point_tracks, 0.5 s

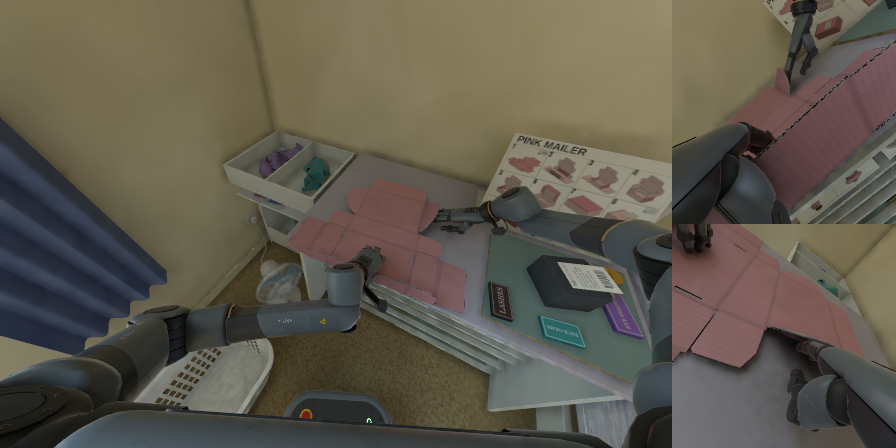R 402 42 773, 5 70 71, -74 -45 50, 49, tips 28 82 93, 33 143 97, 6 153 101, -22 144 97. L 104 150 671, 10 52 85, -50 76 -41, 96, tips 17 13 122, 29 -107 123, 6 -107 124, -18 -107 121. Base. Head 3 48. Camera 1363, 0 -67 -74
0: (464.1, 209.0, 0.688)
1: (461.8, 240.0, 0.755)
2: (441.8, 230.3, 0.790)
3: (0.028, 0.082, 0.093)
4: (0.033, 0.143, 0.097)
5: (0.006, 0.153, 0.101)
6: (-0.022, 0.144, 0.097)
10: (371.0, 257.5, 0.569)
11: (360.8, 290.1, 0.648)
12: (377.7, 257.0, 0.695)
13: (0.017, 0.013, 0.122)
14: (0.029, -0.107, 0.123)
15: (0.006, -0.107, 0.124)
16: (-0.018, -0.107, 0.121)
base: (0.000, 0.000, 0.000)
head: (0.052, 0.839)

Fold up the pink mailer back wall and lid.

0: (456.6, 207.3, 0.697)
1: (454.9, 238.1, 0.764)
2: (435.4, 228.7, 0.799)
3: (0.028, 0.082, 0.092)
4: (0.033, 0.143, 0.096)
5: (0.006, 0.153, 0.102)
10: (371.7, 259.6, 0.586)
11: (360.8, 292.7, 0.658)
12: (376.9, 263.1, 0.709)
15: (0.006, -0.093, 0.128)
head: (0.055, 0.838)
